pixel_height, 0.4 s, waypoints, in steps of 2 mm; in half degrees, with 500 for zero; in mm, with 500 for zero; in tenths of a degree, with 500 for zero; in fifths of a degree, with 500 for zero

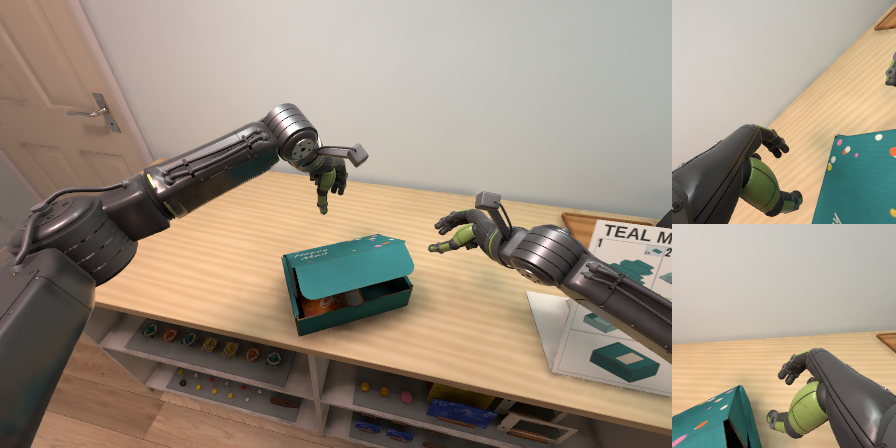R 213 431 437, -57 74 36, 48 -5 88, 45, tips 15 17 125, 24 77 125, 6 77 126, -10 41 66, -21 39 59. L -11 385 512, 1 100 3, -39 3 -92, 56, tips 15 -11 125, 23 -82 125, 6 -82 125, -10 -40 66, -22 -39 59. Base. Head 0 41. Camera 1446, 0 67 74, 100 0 0

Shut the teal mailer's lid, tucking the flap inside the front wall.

R440238510501500500499t500501500i500500500m500500500r500500500l500500500 L330198533501500500499t500500500i500500500m500500500r500500499l500500500 B497500500 E501500
